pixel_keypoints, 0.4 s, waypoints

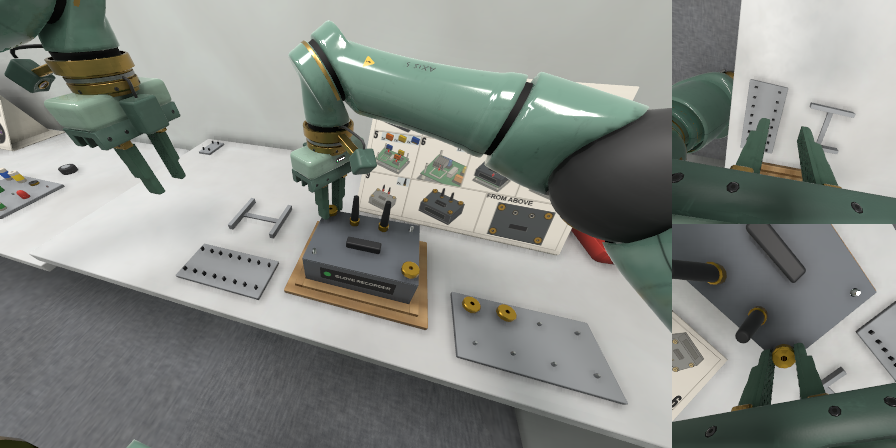R -10 -30 412, 0 71 70, -72 49 -49, 23. L -261 -71 343, 0 71 70, 27 -68 69, 32. Base. Camera 1183, 0 -71 -70

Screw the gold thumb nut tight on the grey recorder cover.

R492381502504464509482485494 L274297501 B500500500
